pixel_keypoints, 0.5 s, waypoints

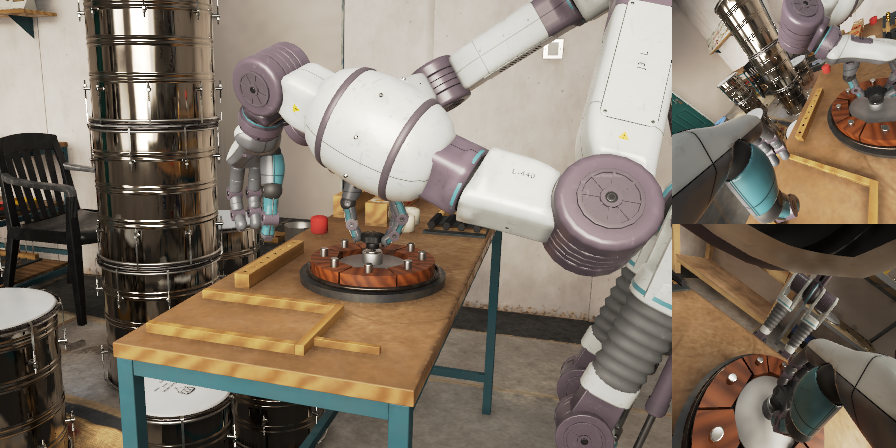R 69 19 1274, 0 98 22, 97 6 -24, 38, tips 21 30 153, 34 88 154, 9 89 154. L -123 -2 1029, -1 98 22, 49 20 -85, 57, tips 21 -19 153, 34 -96 155, 9 -97 155. Camera 390, 1 -98 -22

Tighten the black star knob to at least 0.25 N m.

R535423502525512507544516497t501518496i499489498m499488497 L420384500430505501413491498t500501500i500500500m500499500
